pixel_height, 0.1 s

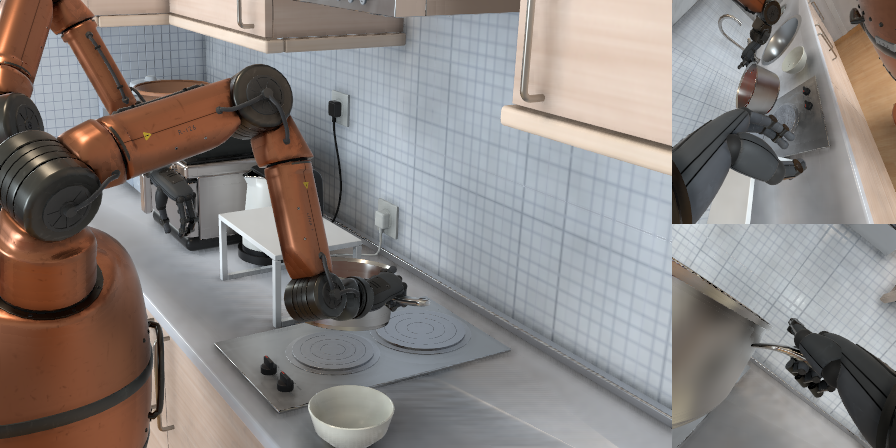R 104 604 1343, 32 79 53, 71 -57 42, 0, tips 45 84 65, 18 33 56, 4 35 52, -11 35 46. L -295 549 1570, 0 100 0, -86 0 51, 24, tips 13 -21 104, 20 -58 105, 5 -57 105, -8 -34 55. Camera 776, 0 32 95, 100 -1 0

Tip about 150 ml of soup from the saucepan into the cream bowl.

R395307184503500502500t501500500i501504495m501503496r500501498 L174228227500500500499t500500500i500499500m500500500r500500499
